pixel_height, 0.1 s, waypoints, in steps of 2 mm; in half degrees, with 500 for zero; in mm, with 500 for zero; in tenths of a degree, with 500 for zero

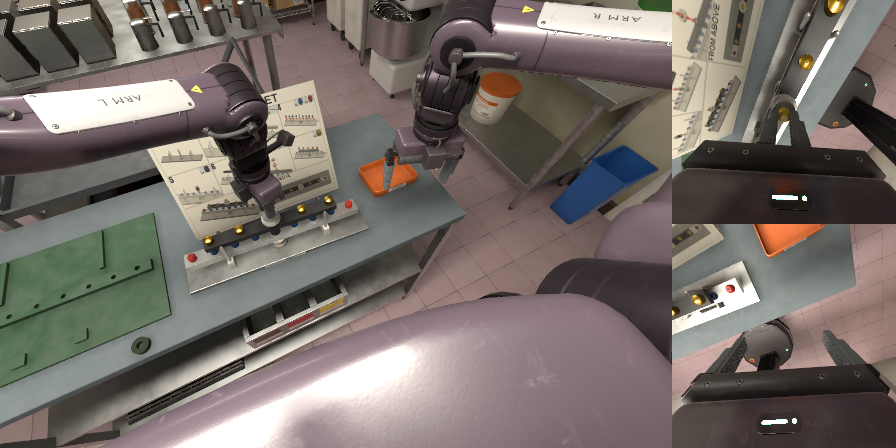R 163 455 392, 0 100 -1, 99 0 14, 110. L -153 523 366, 0 100 0, 68 0 -74, 16. Base. Camera 1478, 0 85 53, 100 0 0

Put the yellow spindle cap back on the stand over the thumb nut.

R415179511500499500500 L265208478500500500520 B500500500
